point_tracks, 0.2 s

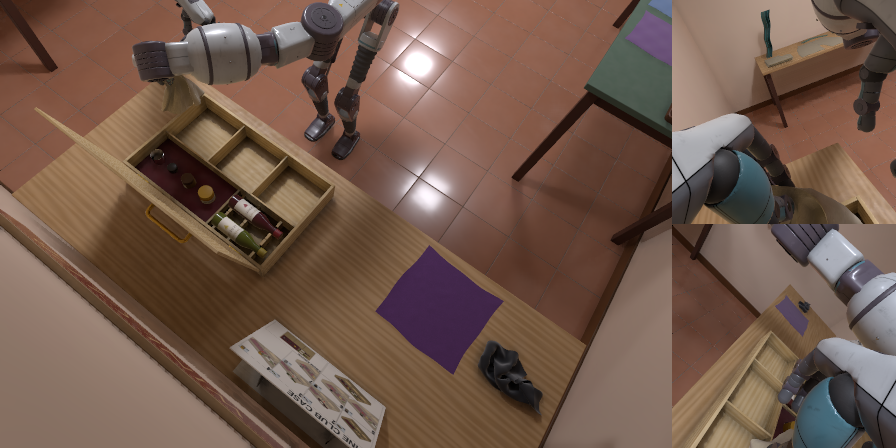R -409 -539 1306, -22 56 80, 79 58 -19, 49, tips 21 23 153, 30 93 154, 6 93 155. L -498 -427 1283, 7 20 98, 80 58 -18, 0, tips 21 -50 151, 30 -69 153, 6 -68 153. Base. Camera 2197, 8 -40 -91
0: (196.9, 4.1, 1.211)
1: (189.8, 36.9, 1.313)
2: (206.8, 48.5, 1.300)
3: (0.021, 0.023, 0.153)
4: (0.030, 0.093, 0.154)
5: (0.006, 0.093, 0.155)
10: (144.9, 54.0, 1.166)
11: (167.8, 79.3, 1.282)
12: (162.9, 75.8, 1.285)
13: (0.021, -0.050, 0.151)
14: (0.030, -0.069, 0.153)
15: (0.006, -0.068, 0.153)
base: (0.000, 0.000, 0.000)

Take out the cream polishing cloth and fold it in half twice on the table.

0: (195.1, 4.0, 1.211)
1: (189.5, 36.7, 1.315)
2: (206.0, 48.2, 1.301)
10: (145.6, 53.9, 1.165)
11: (168.5, 79.2, 1.281)
12: (163.5, 75.7, 1.284)
13: (0.023, -0.056, 0.149)
14: (0.030, -0.064, 0.152)
15: (0.006, -0.068, 0.152)
